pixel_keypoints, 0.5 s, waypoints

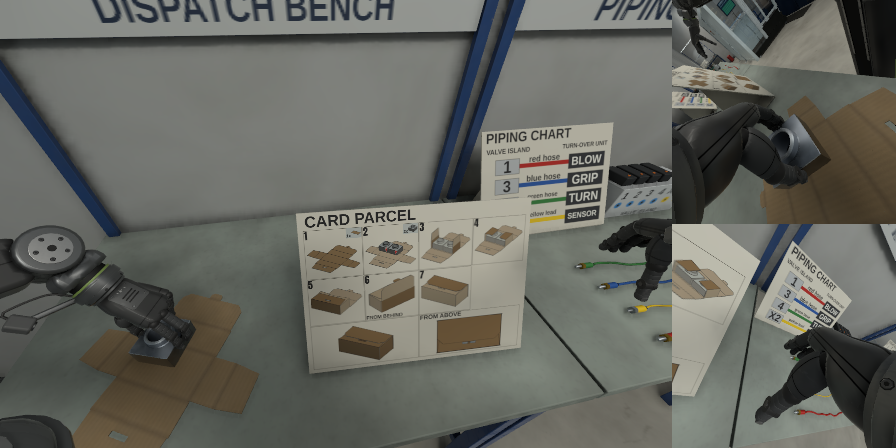R 441 67 406, 0 77 64, 28 -62 74, 81, tips 13 -10 103, 18 89 104, 3 89 105, -11 90 102, -24 88 86. L -301 194 456, 0 76 65, -99 -9 11, 62, tips 13 -4 105, 20 -79 105, 6 -79 105, -8 -36 47, -18 -36 43. Base. Camera 535, 0 -76 -64

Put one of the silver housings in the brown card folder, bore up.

R851469498804604499770532499 L296627462314679473348694464t503454487i498524499m499524496r500501501l500500500 B500500500
